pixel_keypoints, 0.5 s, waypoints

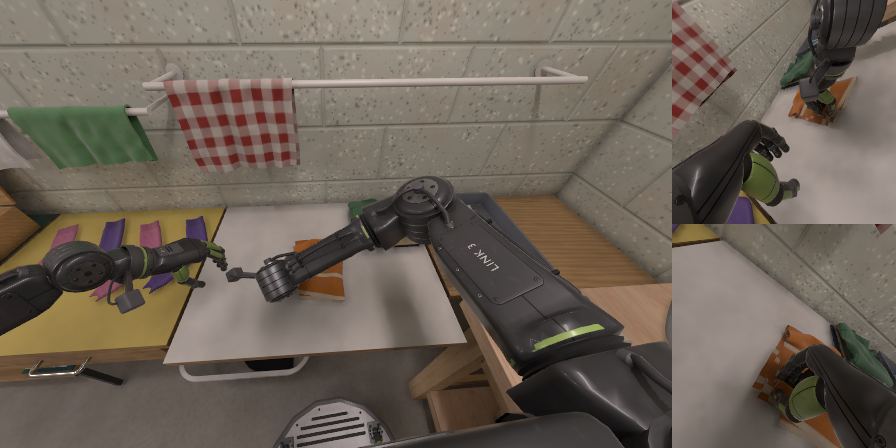R -115 165 641, 0 69 72, 10 -72 69, 12, tips 17 39 120, 21 64 124, 4 68 124, -13 68 122, -27 70 110. L -299 120 542, 10 60 79, -63 65 -42, 41, tips 15 -19 124, 21 -75 126, 4 -74 125, -13 -75 121, -28 -77 110. Base. Head -8 45. Camera 587, 0 -71 -71

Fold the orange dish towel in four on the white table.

R452550498457592505459583492t500507498i500492498m500492500r500492500l500492500 L343535500363590497387558503t500500500i500500500m500500500r500499500l500499500 B500500500 E499500
